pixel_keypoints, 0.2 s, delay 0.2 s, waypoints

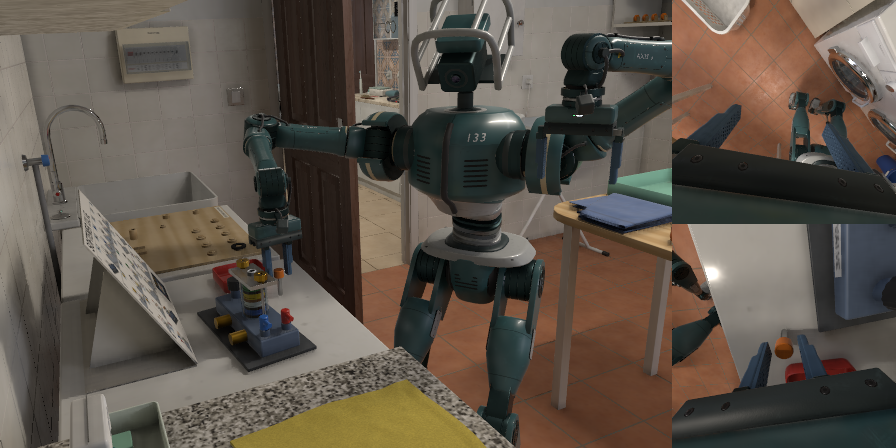R -131 108 1335, 5 95 30, -85 20 -49, 37. L 428 -89 1046, 5 95 30, -85 -12 51, 110. Base. Camera 1411, -5 -95 -30

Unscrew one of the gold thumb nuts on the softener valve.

R435457473454534464425537482 L743323500 B500500500
